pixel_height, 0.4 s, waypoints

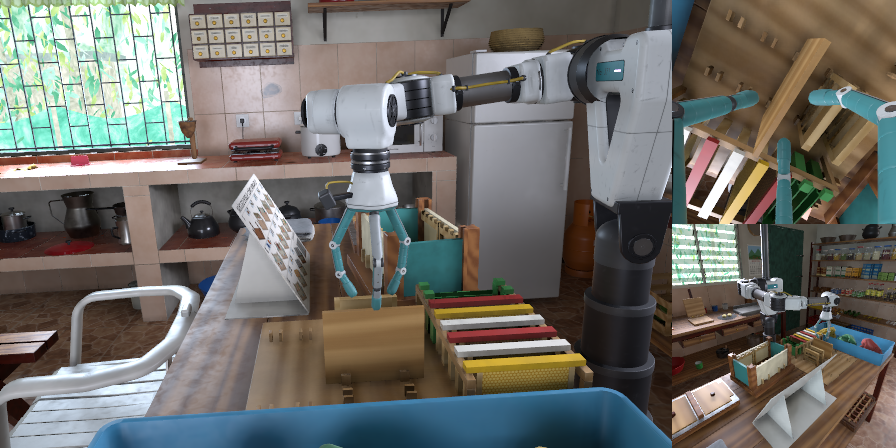R 48 324 757, 0 100 0, -5 0 100, 59, tips 0 -36 199, 31 18 200, -31 18 200. Base. Camera 496, -1 26 97, 100 4 0

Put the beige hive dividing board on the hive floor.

R373311140500501500501t500500500i500500500m500500500 B500500500
